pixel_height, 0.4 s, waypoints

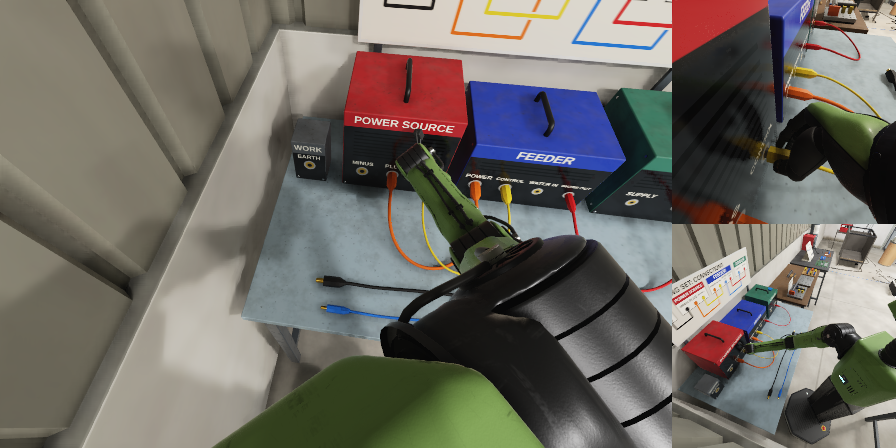R 255 721 587, -13 86 49, 96 24 -17, 17, tips 14 30 124, 24 61 125, 6 62 125, -10 43 56. Base. Head -33 58. Camera 800, 0 85 53, 100 0 0

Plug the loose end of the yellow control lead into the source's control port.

R423179082501500501485t505535484i497482493m500482491r500500500 B500500500
